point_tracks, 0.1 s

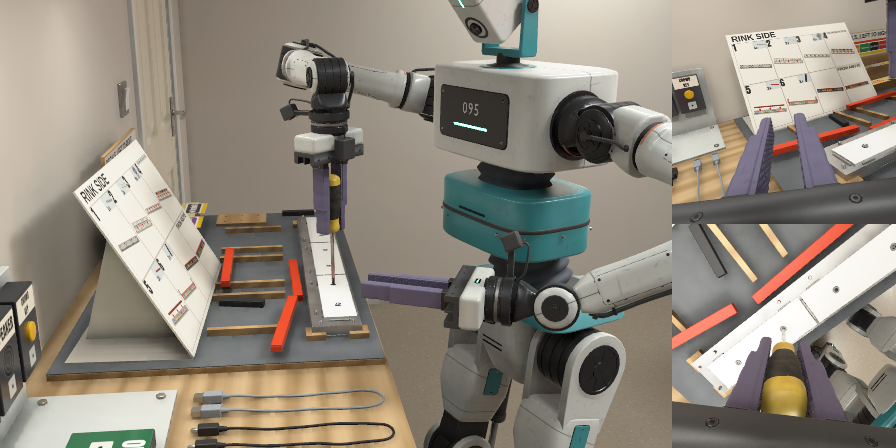R -9 1 1352, 1 96 28, 66 -22 72, 29. L 54 90 1115, -94 -8 33, 34 -27 90, 24. Base. Camera 531, -1 -96 -28
0: (328.8, 156.9, 1.318)
1: (320.6, 226.8, 1.334)
2: (338.9, 220.8, 1.369)
10: (453.8, 293.8, 1.076)
11: (376.6, 279.5, 1.135)
12: (367.7, 289.8, 1.096)
base: (0.000, 0.000, 0.000)

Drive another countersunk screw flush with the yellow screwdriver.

0: (329.2, 154.2, 1.316)
1: (322.6, 223.5, 1.336)
2: (337.0, 218.7, 1.364)
10: (453.6, 294.0, 1.076)
11: (376.4, 279.7, 1.135)
12: (367.5, 290.0, 1.096)
